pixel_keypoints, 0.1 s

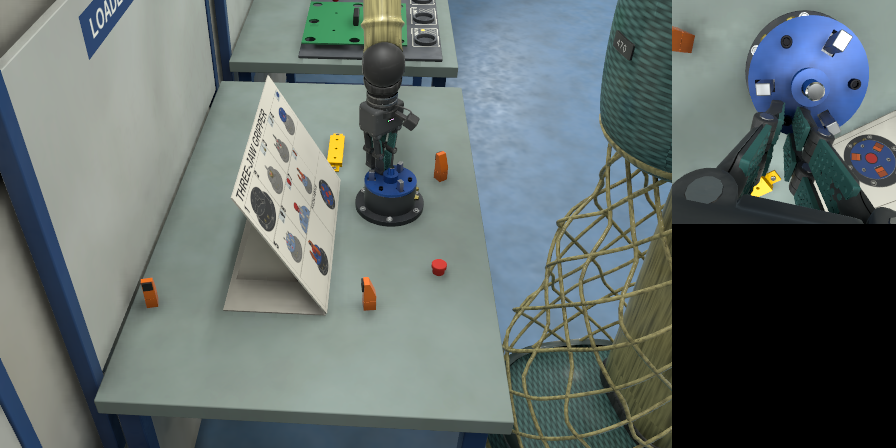R 95 -136 1517, 1 77 64, -78 41 -48, 12. Base. Camera 944, 0 -77 -63

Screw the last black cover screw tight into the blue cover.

R542329507545397505536403507 B500500501
